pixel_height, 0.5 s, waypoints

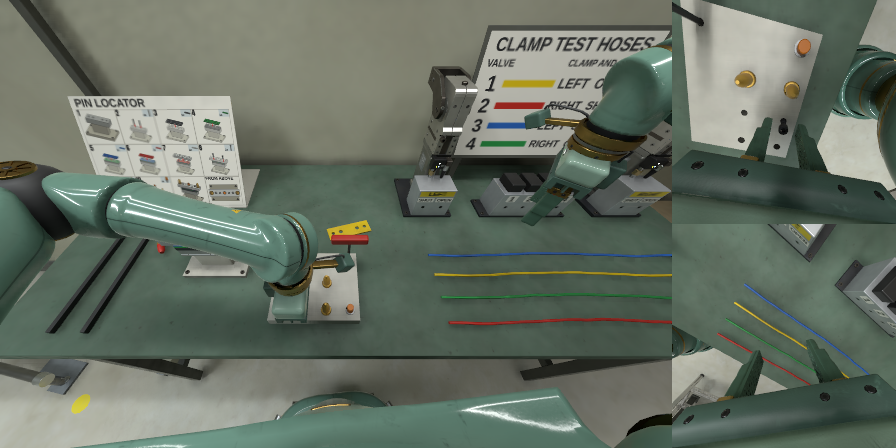R 371 300 289, 1 100 0, 65 0 76, 61. L -69 443 159, 0 100 0, 0 0 -100, 33. Base. Camera 501, 0 77 64, 100 0 0

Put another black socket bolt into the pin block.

R535206201500500500500 L300304058500500500468 B500500500
